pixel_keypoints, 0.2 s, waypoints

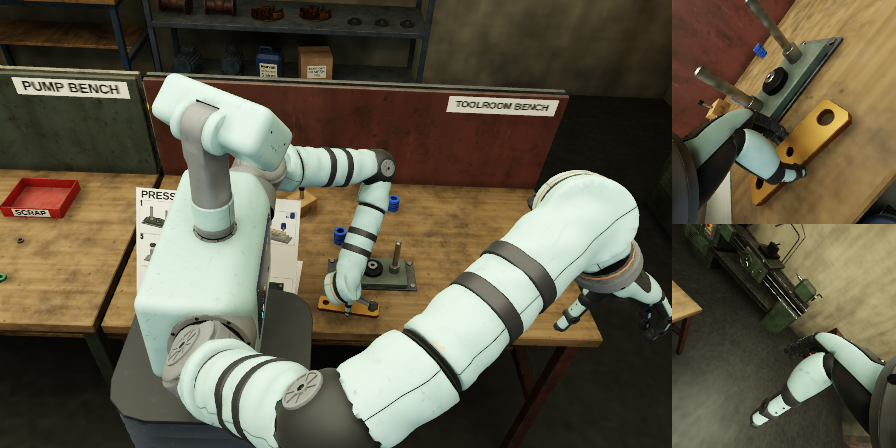R 311 117 590, -4 74 67, 100 3 3, 81, tips 13 -10 103, 18 89 104, 3 90 105. L 34 216 1364, -5 75 65, -14 64 -75, 38, tips 13 -13 105, 18 -63 105, 4 -64 105. Base. Camera 1083, 4 -74 -67

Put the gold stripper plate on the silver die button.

R813541500723648500808651500 L515572498511627502513609494t503466489i499523493m500513496 B500500500
